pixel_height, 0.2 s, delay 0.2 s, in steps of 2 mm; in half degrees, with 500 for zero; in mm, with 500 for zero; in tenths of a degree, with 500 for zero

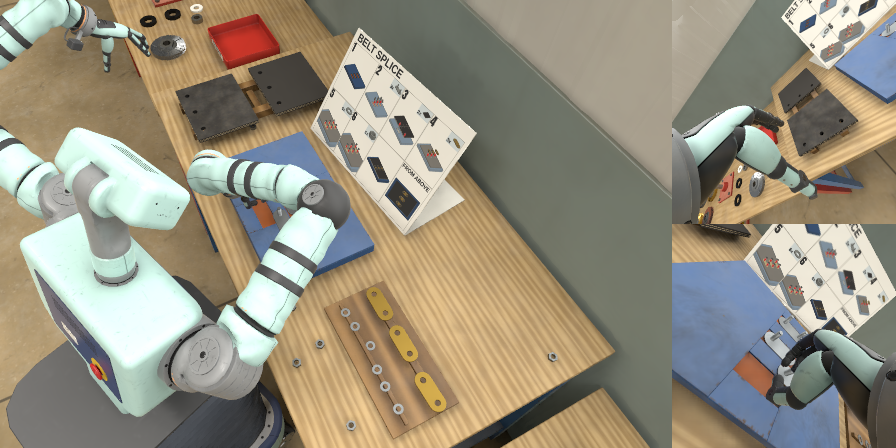R -170 972 705, 0 100 -1, 90 0 44, 8, tips 14 23 91, 15 52 92, 5 37 62. L -486 786 982, 0 100 0, -80 0 -60, 81, tips 13 10 103, 18 -89 104, 3 -90 105. Base. Camera 1887, 0 83 55, 100 0 0

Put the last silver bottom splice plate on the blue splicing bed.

R261204452500499500492t500505500i501492500m500500501 L126059551 B500500500
